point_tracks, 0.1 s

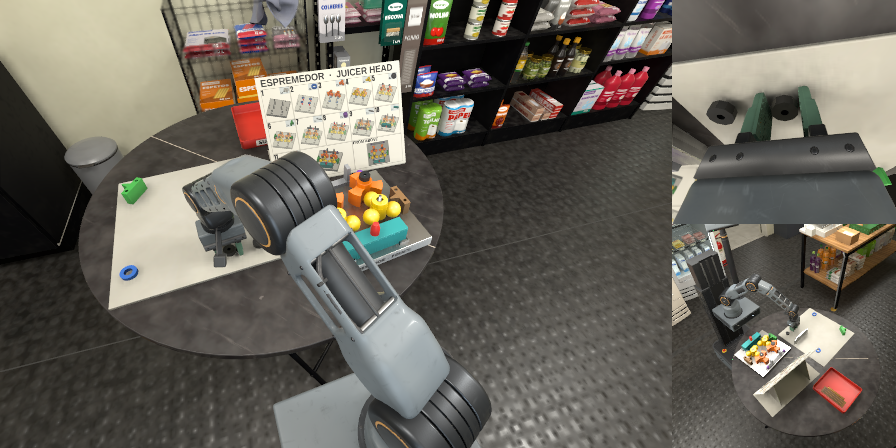R -261 64 799, 0 66 75, -91 31 -28, 35. Base. Head -20 49. Camera 665, 0 -66 -75
0: (215.4, 216.1, 0.709)
1: (239.8, 245.4, 0.806)
2: (217.4, 252.9, 0.791)
base: (0.000, 0.000, 0.000)
head: (-0.351, 0.851)

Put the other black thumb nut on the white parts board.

0: (215.3, 216.2, 0.709)
1: (240.7, 245.1, 0.807)
2: (216.2, 253.3, 0.791)
head: (-0.354, 0.850)
